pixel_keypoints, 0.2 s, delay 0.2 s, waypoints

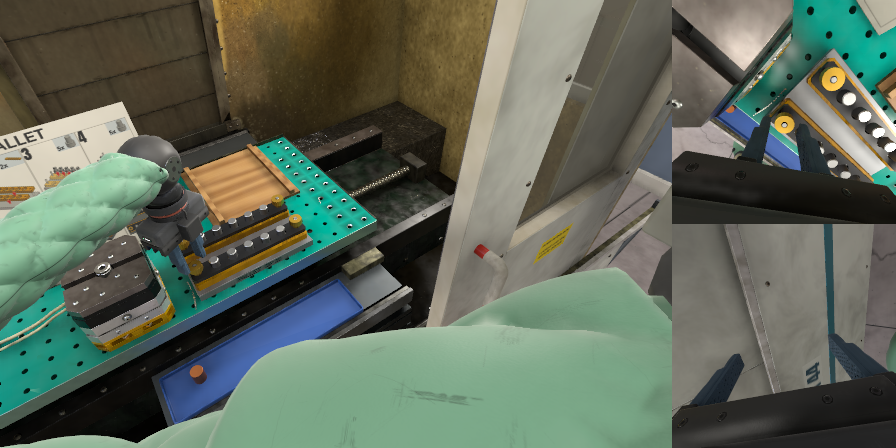R 546 308 862, -44 -4 90, 40 89 23, 110. L -265 64 723, 4 72 69, 43 -64 64, 34. Base. Camera 1568, -4 -72 -70

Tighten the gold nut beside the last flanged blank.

R811742501740673501755744501 L336482507367539506347570507 B500500500
